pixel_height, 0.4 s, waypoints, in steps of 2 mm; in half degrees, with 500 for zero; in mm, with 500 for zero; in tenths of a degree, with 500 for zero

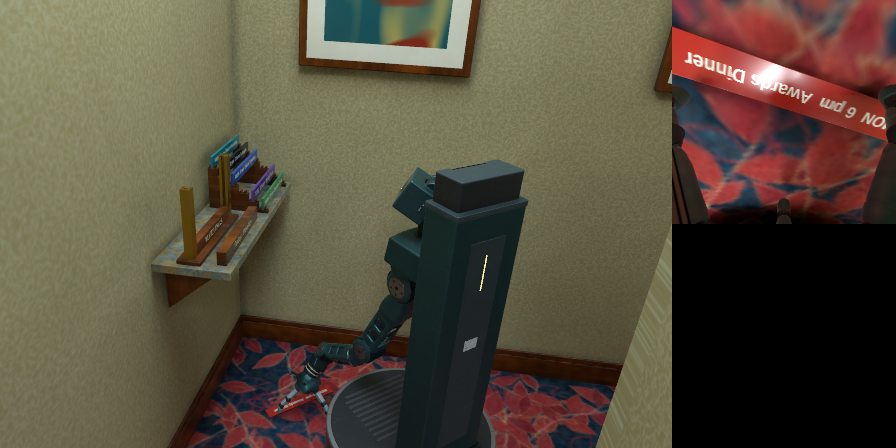R -37 1511 1585, 1 100 -6, 94 1 35, 148, tips 0 -108 136, 95 55 137, -94 54 138. Base. Camera 1529, 2 42 91, 100 -5 0

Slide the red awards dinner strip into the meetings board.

R314406006501500497499t500500500i500500500m499500499 B500500500
